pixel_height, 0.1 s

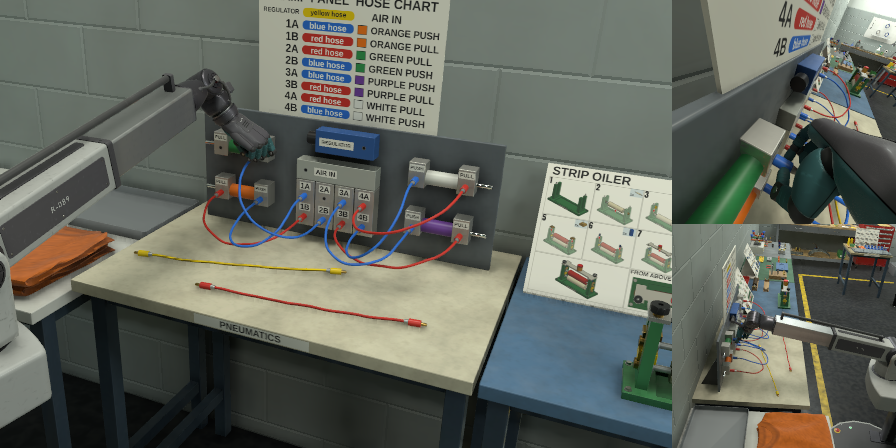R -178 518 1666, 4 92 38, 94 9 -32, 0, tips 17 36 103, 18 63 104, 7 33 70, -8 28 63, -17 31 55. Base. Camera 719, 2 38 93, 100 -4 0

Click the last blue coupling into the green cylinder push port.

R255159202t500498500i500500499m500500499r500500499l499500500
